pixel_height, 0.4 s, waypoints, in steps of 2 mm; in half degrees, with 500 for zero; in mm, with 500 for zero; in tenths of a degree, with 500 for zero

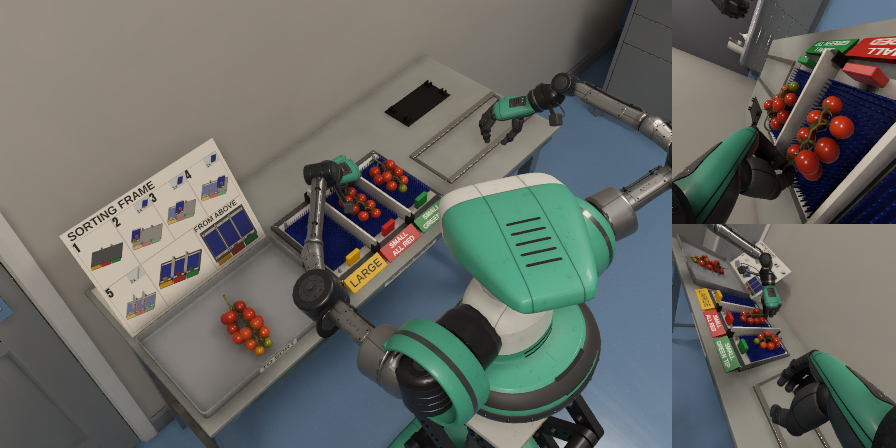R 355 1149 1195, -17 99 3, -97 -17 18, 26, tips 15 26 124, 21 68 125, 4 67 125, -13 68 121, -27 70 109. L -48 1263 1147, -25 91 34, -80 0 -60, 0, tips 15 -39 124, 17 -51 126, 6 -44 67, -10 -42 60, -22 -40 54. Base. Camera 2189, -4 78 63, 100 5 0

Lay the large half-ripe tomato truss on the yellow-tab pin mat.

R495138520500500500501t500500500i500499499m500500500r500501500l500501500 L340187463500500500510t500511500i499487500m500501504r500500502l501501502
